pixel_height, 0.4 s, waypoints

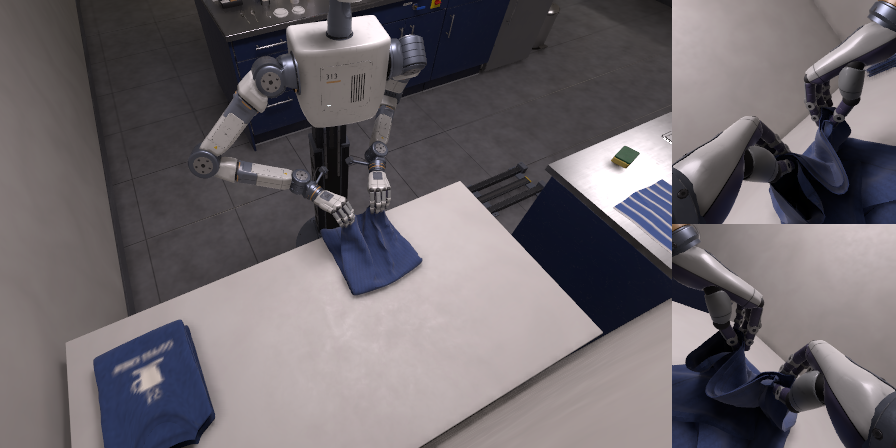R 45 1038 769, 52 78 -36, 64 -63 -45, 4, tips 16 37 124, 21 57 126, 4 56 125, -12 51 122, -27 53 109. L 135 1038 816, 0 78 -63, 0 63 78, 0, tips 14 -39 125, 20 -53 126, 3 -51 126, -12 -47 121, -28 -49 110. Base. Camera 1183, 0 81 59, 100 0 0

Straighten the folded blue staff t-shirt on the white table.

R342220086488500483496t501513495i500492497m500497499r500500500l500500500 L365210085478500500500t502481493i500512495m501506497r500500500l500499500 B500500500
